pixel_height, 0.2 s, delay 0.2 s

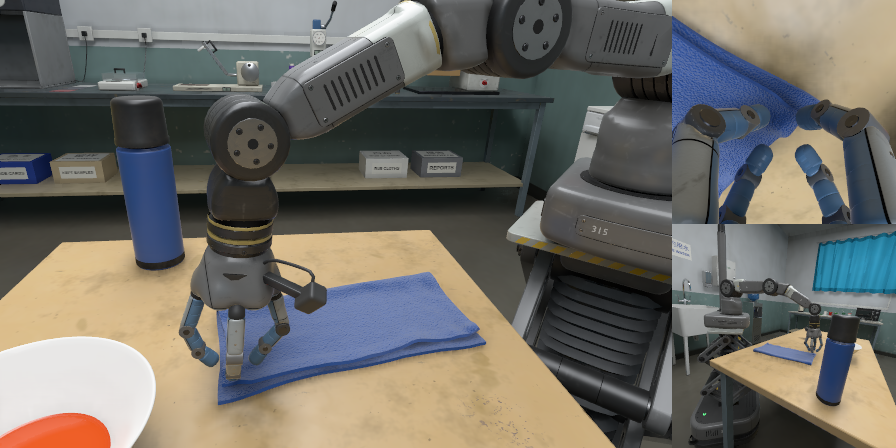R -100 298 350, -11 99 -4, -97 -11 -21, 30, tips 0 -22 123, 20 0 123, 0 21 123, -21 0 123. Camera 337, 1 39 92, 100 -2 0

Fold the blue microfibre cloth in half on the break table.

R232340056498526499499t500501500i501500500m500501500r500500500
